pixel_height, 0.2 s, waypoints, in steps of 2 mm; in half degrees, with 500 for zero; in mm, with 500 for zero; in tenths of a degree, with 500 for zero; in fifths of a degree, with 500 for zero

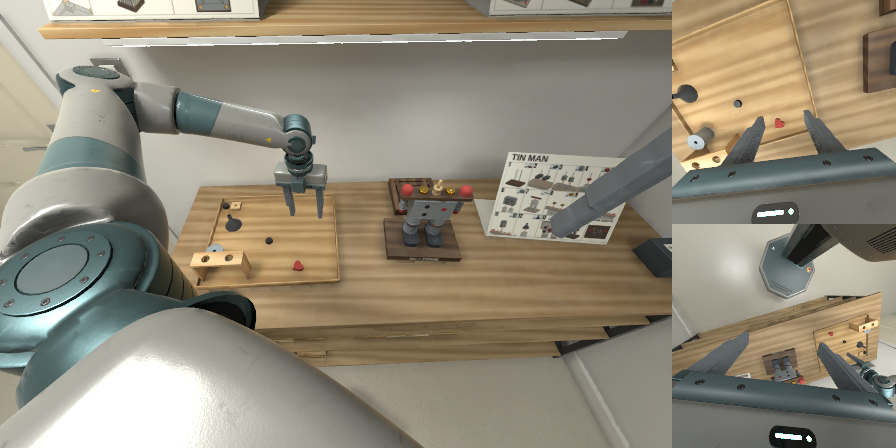R 296 221 145, -18 98 8, -92 -20 35, 128. L -89 592 524, 0 100 0, 99 0 -12, 72. Base. Head 36 51. Camera 1581, 0 78 63, 100 0 0

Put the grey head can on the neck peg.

R633249680 L283218485500496500500 B500500500
